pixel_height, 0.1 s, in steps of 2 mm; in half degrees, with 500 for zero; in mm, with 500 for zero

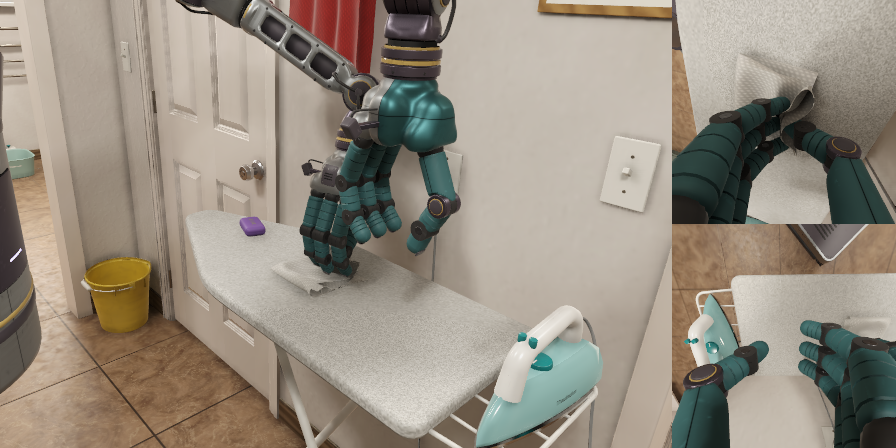R 109 327 777, 1 100 0, -68 0 74, 50, tips 0 -40 232, 37 38 235, 0 38 234, -37 38 234. L 15 511 1030, -15 97 -19, 58 24 78, 0, tips 0 13 232, 37 -3 233, 0 -15 237, -37 -1 232. Camera 1427, 1 38 92, 100 -4 0

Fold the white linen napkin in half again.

R397228550500500500501t500500500i500499500m500500500r500499500 L335258458500500500500t500494496i500495500m500507496r500494501
